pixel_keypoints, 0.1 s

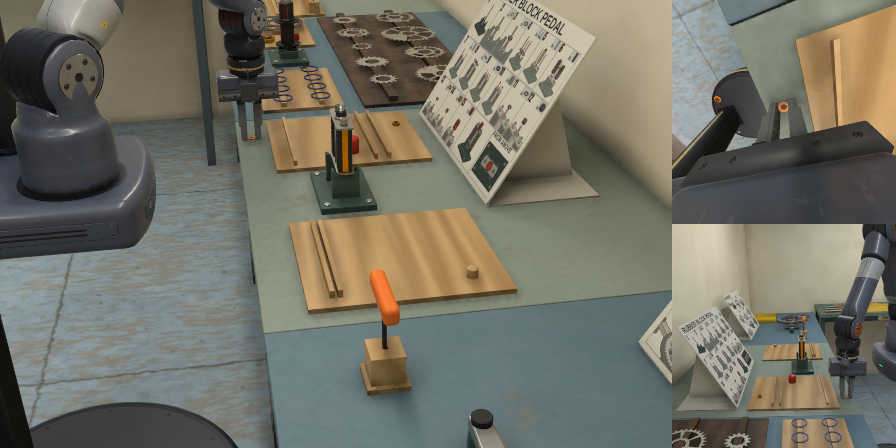R -162 -175 1586, 2 88 47, 99 -9 13, 14. Base. Camera 1456, -2 -88 -47

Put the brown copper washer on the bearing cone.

R411269499407361499422359499 B500500500
